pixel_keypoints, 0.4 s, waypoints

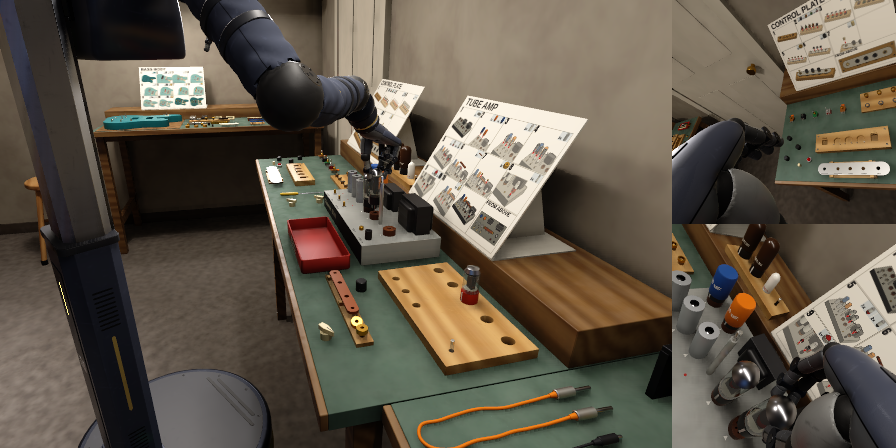R 98 -122 1026, 0 92 39, 72 -27 63, 24, tips 15 26 124, 24 65 125, 5 65 125, -10 43 56, -22 42 51. L -354 -556 1334, 0 92 38, -72 27 -64, 96, tips 15 12 123, 21 -106 124, 4 -106 125, -13 -107 122, -28 -104 102. Base. Camera 450, 0 -92 -38

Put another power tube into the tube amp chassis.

R542354504536431508544426499t502533487i497481493m500483493r500500500l500500500 L384173500 B500500500
